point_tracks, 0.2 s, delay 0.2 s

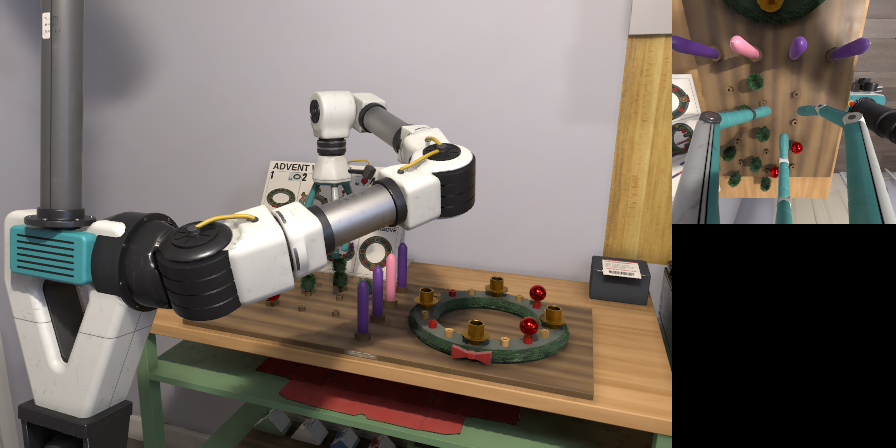R -6 54 1256, 1 97 25, -79 17 -60, 47, tips 0 -30 199, 25 15 199, -26 15 200. Base. Camera 1371, -1 -97 -25
0: (331.3, 192.9, 1.225)
1: (344.4, 245.2, 1.276)
2: (319.6, 251.2, 1.236)
3: (0.000, -0.030, 0.199)
4: (0.025, 0.015, 0.199)
5: (-0.026, 0.015, 0.200)
base: (0.000, 0.000, 0.000)

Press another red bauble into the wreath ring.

0: (277.8, 212.2, 1.250)
1: (291.3, 262.6, 1.302)
2: (267.0, 269.4, 1.258)
